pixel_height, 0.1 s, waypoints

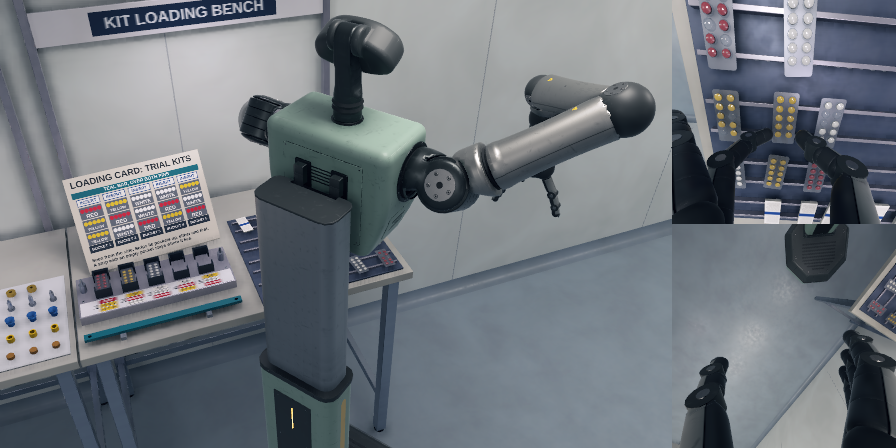R 490 913 1319, 0 100 0, -83 0 56, 126, tips 0 -75 145, 23 74 147, 0 74 147, -23 74 147. L 50 1252 1628, 1 100 0, -93 1 -37, 25, tips 0 22 145, 23 -103 129, 0 -21 147, -23 -101 131. Base. Camera 1312, 1 60 80, 100 -1 0

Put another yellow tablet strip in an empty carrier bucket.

R526200398 L348236039501500499500t500500500i500500500m500500500r500498498 B500500500
